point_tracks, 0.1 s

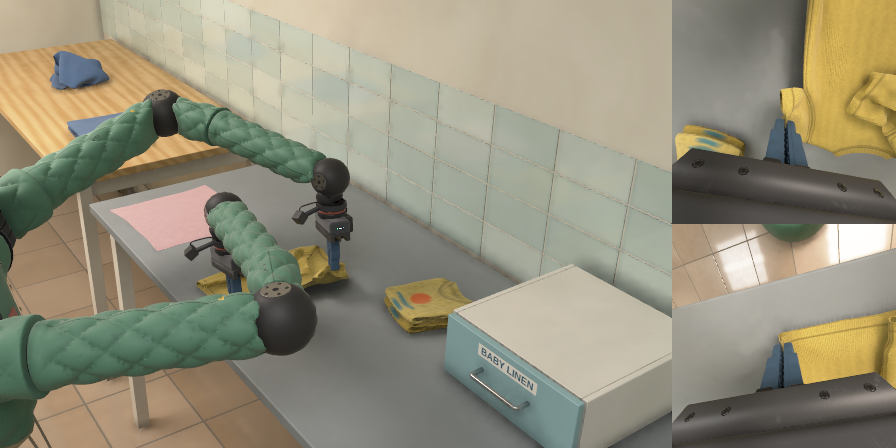R -223 170 1835, 8 94 33, -55 -24 80, 3. L -5 93 1903, 4 94 33, -33 -30 89, 3. Base. Camera 1020, 1 -89 -45
0: (228.7, 249.3, 1.795)
1: (237.5, 300.9, 1.826)
2: (232.9, 297.7, 1.844)
10: (330.9, 214.0, 1.863)
11: (331.4, 261.4, 1.913)
12: (334.6, 264.7, 1.893)
base: (0.000, 0.000, 0.000)

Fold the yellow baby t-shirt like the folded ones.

0: (225.8, 244.5, 1.804)
1: (235.9, 296.6, 1.829)
2: (230.8, 293.6, 1.850)
10: (325.0, 205.4, 1.876)
11: (326.9, 253.9, 1.919)
12: (330.2, 256.3, 1.901)
